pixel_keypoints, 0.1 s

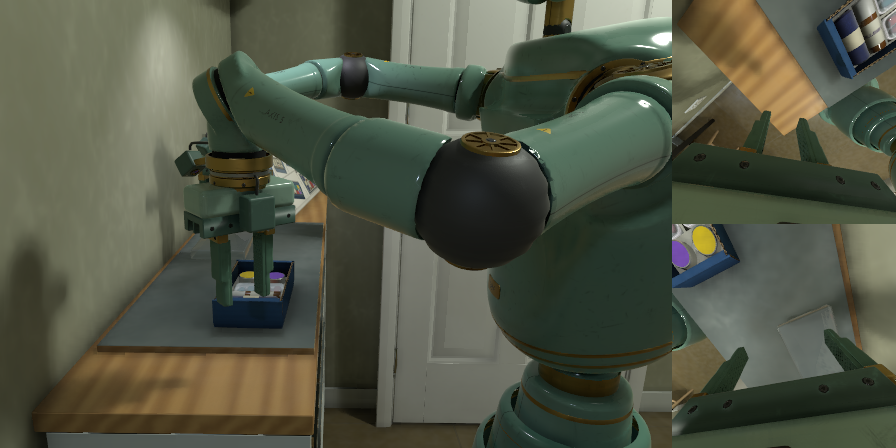R -184 -20 1012, -1 97 26, -98 -6 17, 107. L -104 73 609, -1 96 26, 78 -15 61, 37. Base. Camera 349, 1 -96 -26

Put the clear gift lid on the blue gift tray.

R395388531431484536363479526 L404438500 B500500500
